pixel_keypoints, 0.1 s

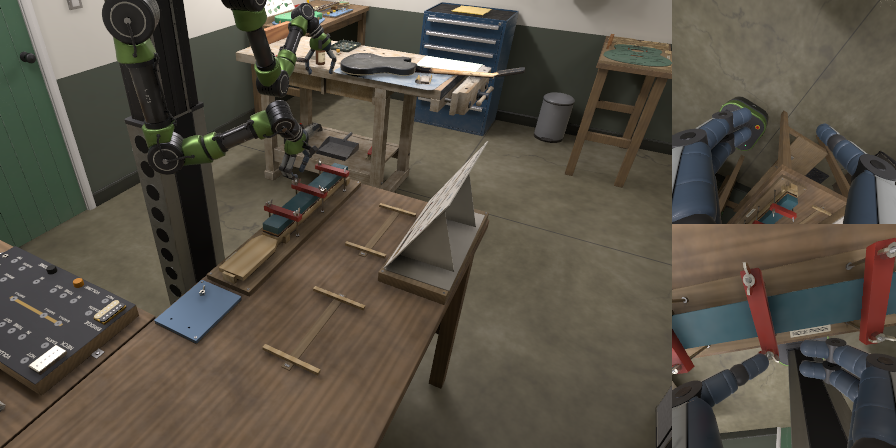R -127 -161 1581, -2 82 58, -55 47 -69, 30, tips 0 -24 130, 12 24 131, -12 22 130. L -67 -660 2066, -2 82 57, 100 1 3, 71, tips 0 45 145, 12 -43 146, -12 -44 146. Base. Camera 1787, 2 -82 -57

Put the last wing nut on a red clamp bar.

R452390465457437464448444469t500505500i500495500m500496500 L483227500t500501499i500500500m500500500 B500500500
